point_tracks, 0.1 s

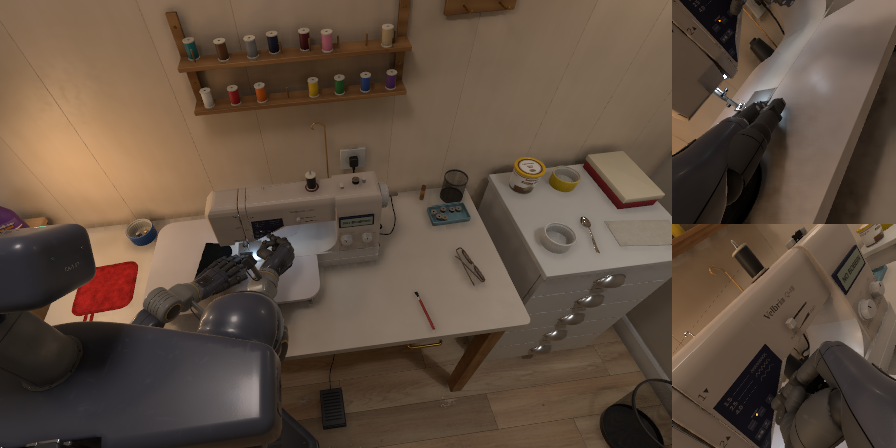R -186 38 1046, -46 -49 74, 88 -39 29, 0, tips 21 44 80, 17 47 124, 6 43 75, -10 40 66, -23 39 60. L -323 202 1110, 11 45 89, -50 80 -34, 31, tips 56 -104 74, 28 -144 96, 2 -156 99, -18 -145 96, -40 -123 85. Base. Camera 1749, -4 -64 -77
0: (283.9, 260.5, 0.957)
1: (265.4, 237.8, 1.043)
2: (272.0, 235.0, 1.049)
3: (0.021, 0.044, 0.080)
4: (0.017, 0.047, 0.124)
5: (0.006, 0.043, 0.075)
6: (-0.010, 0.040, 0.066)
7: (-0.023, 0.039, 0.060)
10: (210.6, 277.9, 1.004)
11: (221.6, 298.0, 1.102)
12: (231.8, 283.3, 1.119)
13: (0.056, -0.104, 0.074)
14: (0.028, -0.144, 0.096)
15: (0.002, -0.156, 0.099)
16: (-0.018, -0.145, 0.096)
17: (-0.040, -0.123, 0.085)
base: (0.000, 0.000, 0.000)

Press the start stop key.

0: (283.8, 260.4, 0.956)
1: (265.4, 237.8, 1.043)
2: (272.0, 235.0, 1.049)
4: (0.017, 0.048, 0.125)
10: (212.4, 281.2, 1.012)
11: (222.9, 301.2, 1.108)
12: (230.5, 291.0, 1.123)
14: (0.029, -0.137, 0.103)
15: (0.006, -0.131, 0.120)
16: (-0.016, -0.140, 0.102)
17: (-0.039, -0.123, 0.085)
